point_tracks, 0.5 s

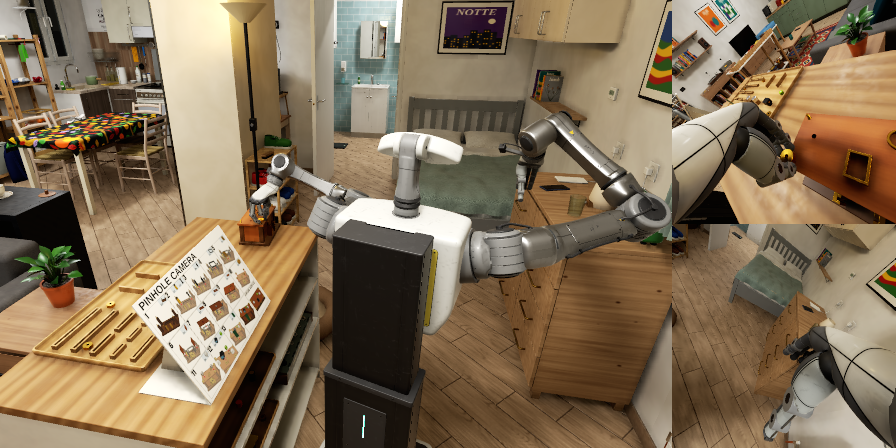R 604 -107 1371, 0 91 42, 44 -38 81, 104, tips 9 -10 133, 25 112 135, 7 113 135, -11 113 131. L -299 -22 1663, -1 91 42, 73 -28 63, 16, tips 16 -33 134, 27 -64 136, 7 -66 135, -12 -46 60. Base. Camera 808, 0 -91 -42
0: (526.0, 154.9, 1.321)
1: (517.2, 196.7, 1.321)
2: (520.3, 184.8, 1.422)
3: (0.009, -0.010, 0.133)
4: (0.025, 0.112, 0.135)
5: (0.007, 0.113, 0.135)
6: (-0.011, 0.113, 0.131)
10: (257.9, 189.2, 1.613)
11: (263.7, 216.4, 1.675)
12: (256.1, 218.8, 1.652)
13: (0.016, -0.033, 0.134)
14: (0.027, -0.064, 0.136)
15: (0.007, -0.066, 0.135)
16: (-0.012, -0.046, 0.060)
base: (0.000, 0.000, 0.000)

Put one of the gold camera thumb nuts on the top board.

0: (526.0, 154.9, 1.321)
1: (517.3, 196.7, 1.321)
2: (520.3, 184.9, 1.421)
10: (257.9, 190.3, 1.615)
11: (262.1, 217.9, 1.672)
12: (257.7, 219.3, 1.659)
13: (0.016, -0.049, 0.129)
14: (0.024, -0.054, 0.132)
15: (0.006, -0.058, 0.132)
